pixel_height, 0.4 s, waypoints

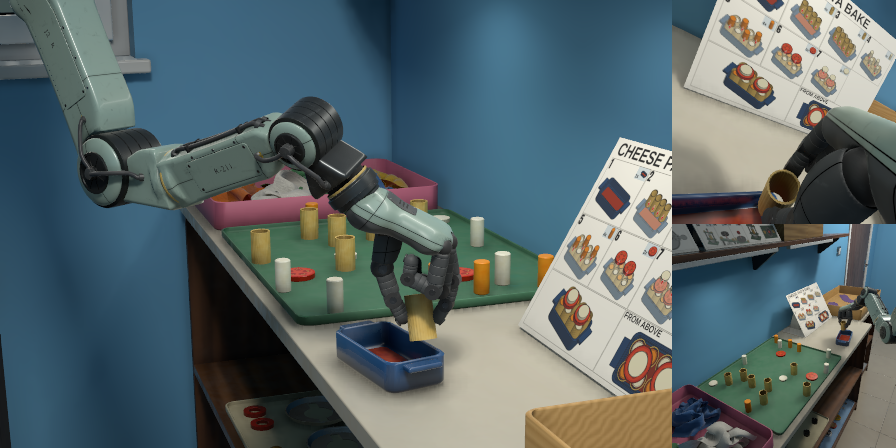R 94 410 1274, 4 100 3, 99 -4 -13, 12, tips 20 35 148, 20 79 149, 8 54 76, -14 52 67. Base. Camera 501, 0 23 97, 100 2 0

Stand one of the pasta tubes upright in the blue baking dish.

R414309091511525500488t501508498i501492498m500500501r500500500 B500500500
